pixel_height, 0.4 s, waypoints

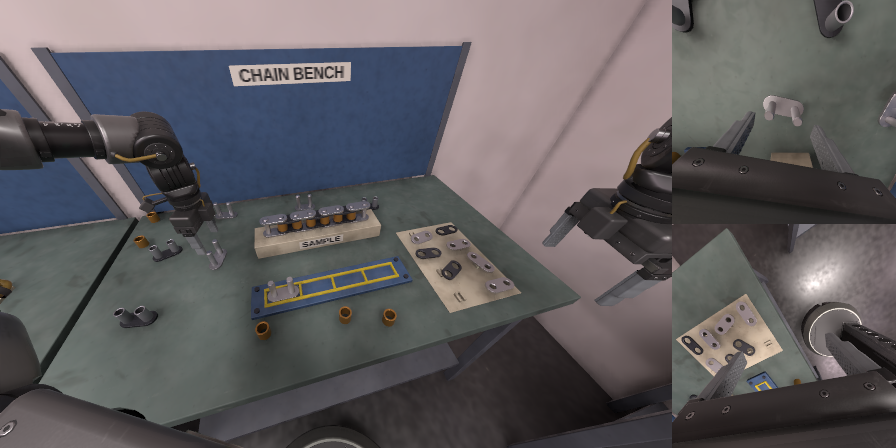R 406 301 238, 0 100 0, -3 0 -100, 110. L -359 443 445, 0 100 0, -4 0 100, 78. Base. Camera 532, 0 66 75, 100 0 0

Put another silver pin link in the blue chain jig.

R576265231 L214251038499501500500 B500500500
